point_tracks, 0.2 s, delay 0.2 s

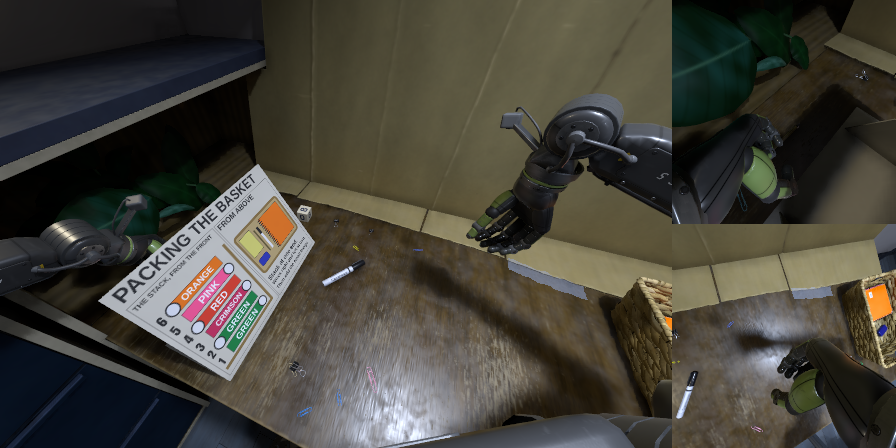R 280 23 468, -57 65 49, 79 28 55, 24, tips 15 27 124, 21 67 126, 5 67 125, -13 67 122, -28 69 109. L -387 92 608, 53 52 67, 63 29 -72, 17, tips 17 -24 106, 17 -70 107, 6 -43 74, -10 -40 66, -22 -39 60. Base. Head -8 46. Camera 1353, 0 -69 -72
0: (539.0, 190.3, 0.408)
1: (472.7, 231.6, 0.456)
2: (483.1, 237.3, 0.480)
3: (0.015, 0.027, 0.124)
4: (0.021, 0.067, 0.126)
5: (0.005, 0.067, 0.125)
6: (-0.013, 0.067, 0.122)
7: (-0.028, 0.069, 0.109)
10: (130.9, 236.1, 0.527)
11: (184.1, 262.0, 0.594)
12: (181.6, 256.1, 0.621)
13: (0.017, -0.024, 0.106)
14: (0.017, -0.070, 0.107)
15: (0.006, -0.043, 0.074)
16: (-0.010, -0.040, 0.066)
17: (-0.022, -0.039, 0.060)
base: (0.000, 0.000, 0.000)
head: (-0.139, 0.801)

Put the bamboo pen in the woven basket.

0: (539.0, 190.5, 0.408)
1: (472.7, 231.9, 0.455)
2: (483.1, 237.5, 0.480)
4: (0.021, 0.067, 0.125)
6: (-0.013, 0.067, 0.121)
7: (-0.028, 0.068, 0.109)
10: (154.6, 247.1, 0.589)
11: (196.9, 270.4, 0.665)
12: (195.1, 261.9, 0.690)
15: (0.006, -0.043, 0.075)
16: (-0.010, -0.040, 0.065)
17: (-0.021, -0.040, 0.059)
head: (-0.137, 0.801)
